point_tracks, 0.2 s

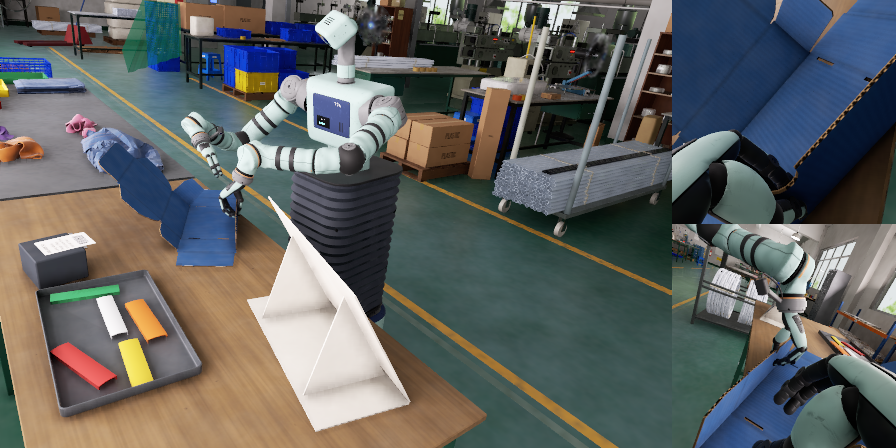R -403 -178 1688, 37 89 27, 20 21 -96, 35, tips 13 16 104, 18 63 105, 3 64 105. L -316 -33 1532, 16 89 43, 98 -20 7, 0, tips 13 -30 104, 17 -39 103, 3 -40 104. Base. Camera 1462, 10 -91 -40
0: (202.6, 138.7, 1.655)
1: (218.2, 170.4, 1.714)
2: (217.9, 172.1, 1.662)
3: (0.013, 0.016, 0.104)
4: (0.018, 0.063, 0.105)
5: (0.003, 0.064, 0.105)
10: (224.2, 177.0, 1.481)
11: (237.1, 212.0, 1.533)
12: (230.8, 213.3, 1.532)
13: (0.013, -0.030, 0.104)
14: (0.017, -0.039, 0.103)
15: (0.003, -0.040, 0.104)
base: (0.000, 0.000, 0.000)

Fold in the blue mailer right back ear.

0: (190.1, 142.3, 1.631)
1: (208.8, 172.8, 1.695)
2: (208.9, 174.8, 1.640)
3: (0.013, 0.014, 0.104)
4: (0.018, 0.065, 0.105)
10: (224.4, 179.5, 1.483)
11: (237.5, 214.2, 1.536)
12: (231.2, 215.6, 1.534)
13: (0.018, -0.065, 0.082)
14: (0.015, -0.020, 0.090)
15: (0.005, -0.030, 0.098)
